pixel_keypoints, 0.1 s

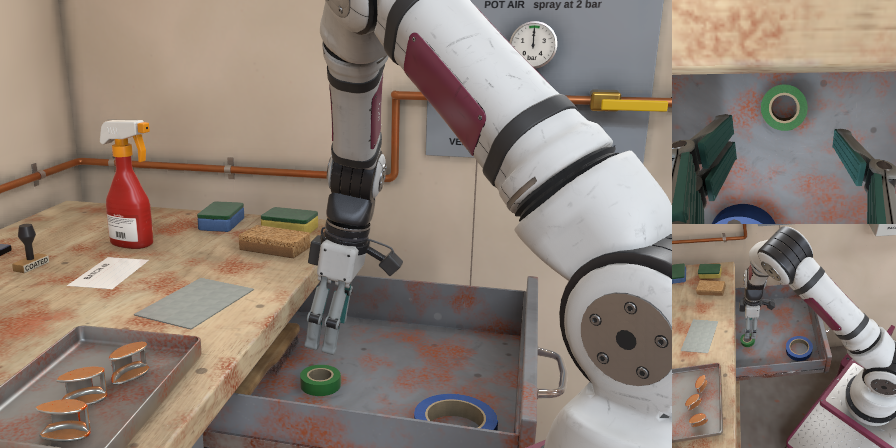R -7 156 1060, -15 93 34, 28 -29 91, 88. Camera 571, -1 -95 -30

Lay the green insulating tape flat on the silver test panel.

R504567508481699509502651508
